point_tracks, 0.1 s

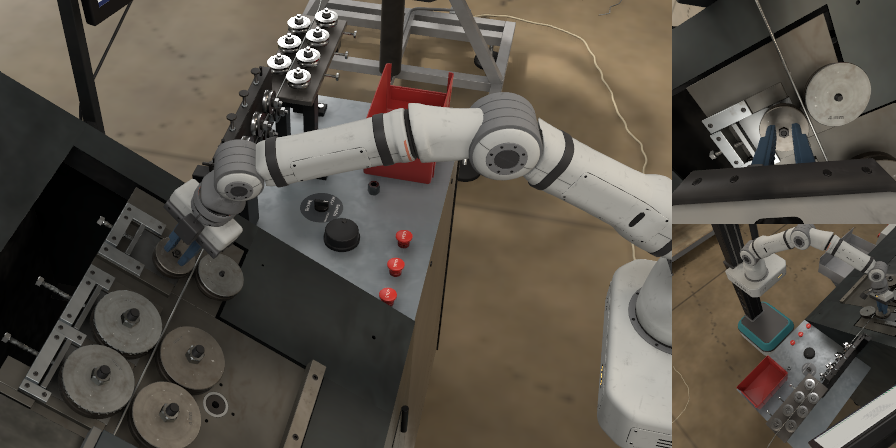R -247 42 1570, -49 53 69, 70 71 -5, 20. Camera 1389, 0 -72 -70
0: (209.0, 208.7, 1.487)
1: (169.2, 240.8, 1.571)
2: (186.9, 259.1, 1.569)

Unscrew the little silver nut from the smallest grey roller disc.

0: (208.8, 208.6, 1.487)
1: (169.1, 240.6, 1.570)
2: (186.7, 258.9, 1.568)
